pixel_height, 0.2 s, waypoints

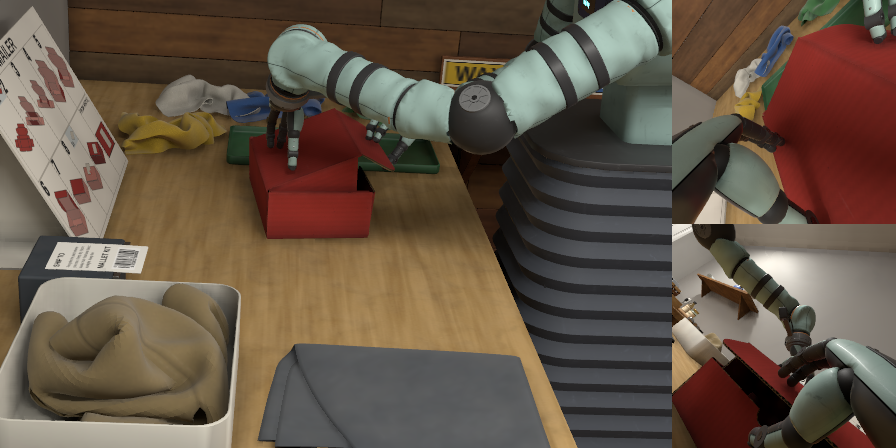R 113 551 1572, -51 57 -64, -36 -82 -45, 55, tips 12 6 104, 18 73 105, 3 73 105. L -41 537 1489, 0 100 0, 28 0 -96, 81, tips 13 11 103, 17 -86 105, 3 -90 105. Base. Camera 645, 3 40 92, 100 -7 0

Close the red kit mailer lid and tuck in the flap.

R380149094500500500499t500500500i500500500m500499500 L280150111498487499500i500498499m500501500
